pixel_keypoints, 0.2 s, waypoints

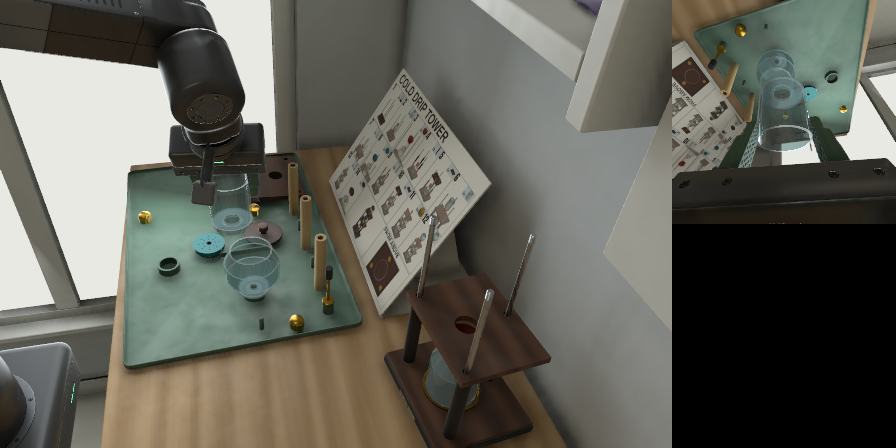R -149 -52 780, -5 42 91, -100 4 -8, 58. Base. Camera 734, 3 -78 -62

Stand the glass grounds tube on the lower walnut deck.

R402381440446462439397452457 B500500500
